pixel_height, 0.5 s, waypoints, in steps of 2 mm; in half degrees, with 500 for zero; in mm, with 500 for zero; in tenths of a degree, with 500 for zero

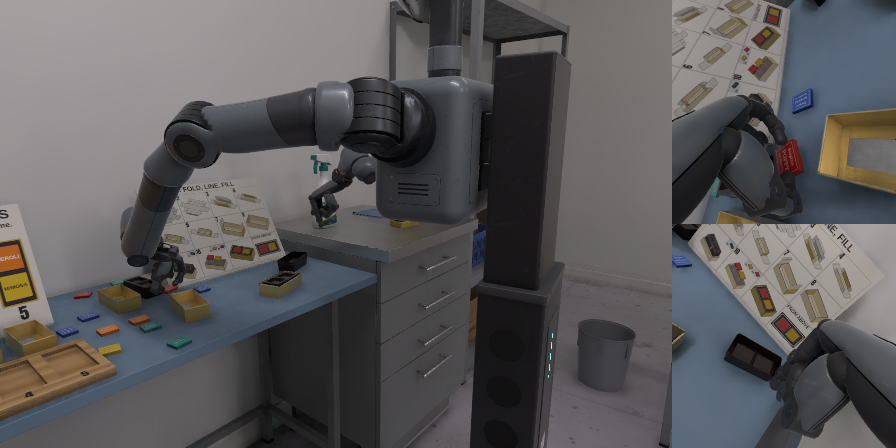R -46 279 1338, 0 100 0, -89 0 45, 0, tips 23 44 80, 23 47 124, 6 44 75, -13 40 67. L -439 395 1090, -18 98 7, -21 3 -98, 19, tips 17 -21 108, 26 -69 109, 6 -44 65, -13 -42 58. Base. Camera 1229, 0 21 98, 100 2 0

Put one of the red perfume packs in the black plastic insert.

R321221475t500500500i500499500m500500500r500500500 L209270437498502500485t501496499i500504499m500500500r500501501 B500500500
